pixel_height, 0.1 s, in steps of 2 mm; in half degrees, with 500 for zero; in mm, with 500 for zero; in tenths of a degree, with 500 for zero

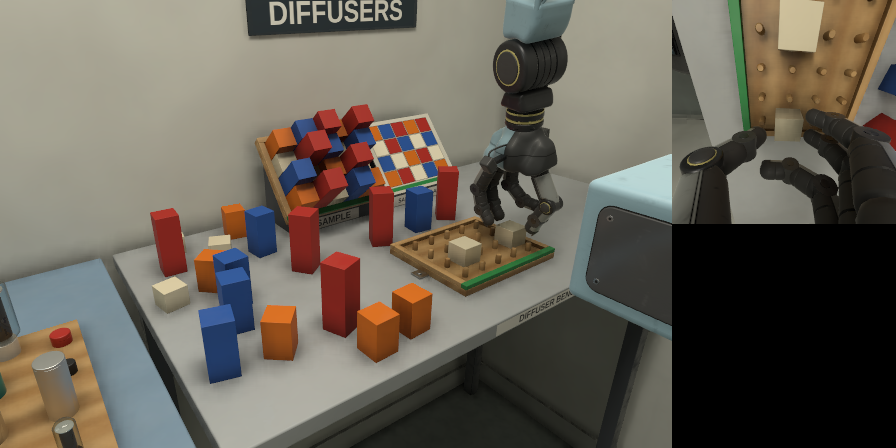R 324 357 838, 9 99 13, -57 -5 82, 50, tips 0 -36 175, 30 37 178, 0 37 180, -30 -17 149. Base. Camera 1286, -1 40 92, 100 2 0

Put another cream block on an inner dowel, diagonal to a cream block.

R517197482500500500505t500495501i500499500m500500499r500500499 B500500500
